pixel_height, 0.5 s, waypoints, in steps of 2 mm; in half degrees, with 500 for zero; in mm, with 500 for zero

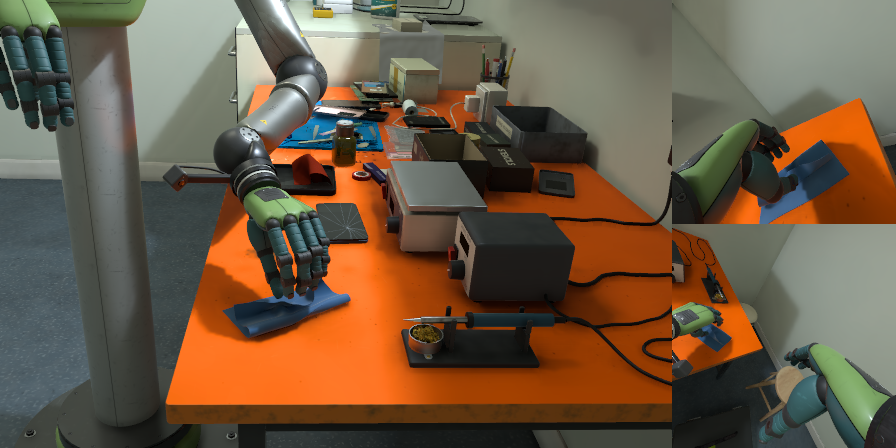R -310 181 698, 0 100 0, 59 0 -81, 96, tips 15 -12 123, 21 106 124, 4 106 125, -13 107 122, -28 104 102. L -48 406 705, 24 87 -44, -42 50 76, 34, tips 15 -22 124, 21 -71 125, 4 -70 125, -13 -71 122, -28 -73 110. Camera 1192, 2 41 91, 100 -4 0

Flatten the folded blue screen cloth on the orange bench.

R045102505 L280276398530501516501t500500500i500501500m500499500r500498500l500500500
